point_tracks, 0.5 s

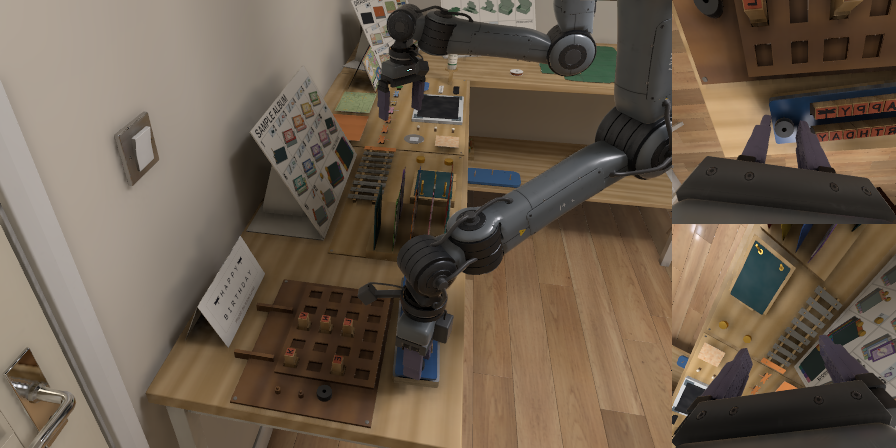R 160 -286 1296, 2 81 58, -83 33 -44, 94. L 136 228 867, 2 81 58, 45 -53 72, 36. Base. Camera 735, -2 -81 -58
0: (402.0, 60.5, 1.226)
1: (416.8, 103.0, 1.321)
2: (381.1, 113.9, 1.271)
10: (421.6, 308.2, 0.797)
11: (421.9, 347.9, 0.887)
12: (410.4, 372.2, 0.847)
base: (0.000, 0.000, 0.000)

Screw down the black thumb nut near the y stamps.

0: (402.0, 60.4, 1.226)
1: (416.8, 102.9, 1.321)
2: (381.1, 113.8, 1.271)
10: (421.0, 308.5, 0.798)
11: (417.9, 355.6, 0.875)
12: (413.7, 364.4, 0.860)
